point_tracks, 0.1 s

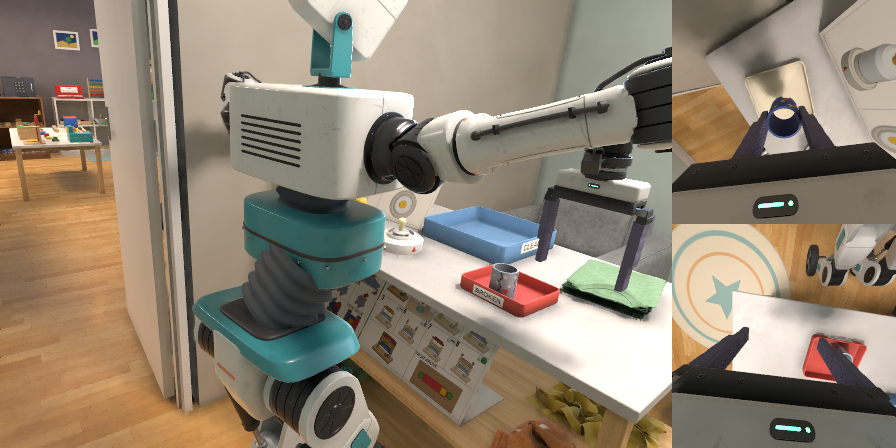R 431 78 776, -6 95 32, -59 -29 75, 128. L -56 -143 1514, -5 95 32, 95 -5 30, 55. Base. Camera 460, 5 -95 -32
0: (594.9, 201.8, 0.738)
1: (623.7, 283.3, 0.720)
2: (538.9, 252.8, 0.832)
10: (320.1, 146.8, 1.476)
11: (329.1, 181.3, 1.526)
12: (308.3, 181.8, 1.503)
base: (0.000, 0.000, 0.000)

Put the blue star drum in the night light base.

0: (595.2, 201.9, 0.738)
1: (624.0, 283.5, 0.720)
2: (539.1, 252.9, 0.832)
10: (327.3, 140.5, 1.443)
11: (335.0, 176.6, 1.484)
12: (315.8, 175.8, 1.479)
